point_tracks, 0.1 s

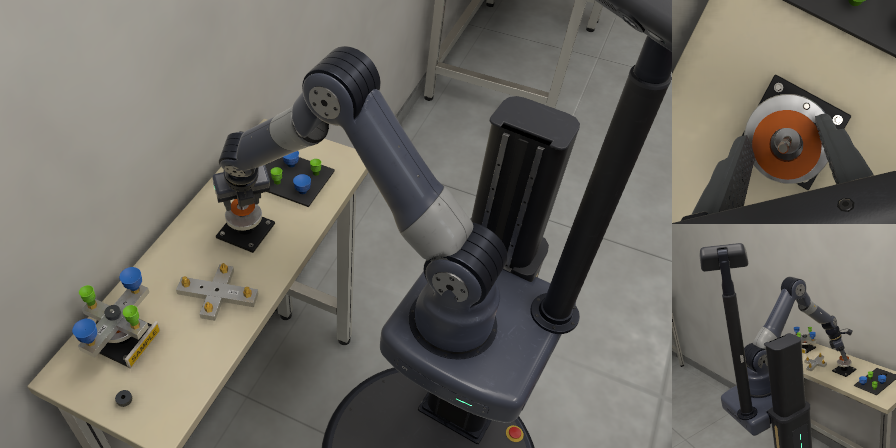R -208 -50 1547, -11 37 92, 95 -23 21, 52. Base. Camera 2062, 0 -67 -74
0: (240.2, 177.0, 1.436)
1: (224.8, 204.3, 1.539)
2: (256.8, 196.9, 1.555)
base: (0.000, 0.000, 0.000)

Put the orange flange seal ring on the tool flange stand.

0: (240.8, 182.1, 1.448)
1: (226.8, 208.3, 1.551)
2: (255.7, 201.6, 1.565)
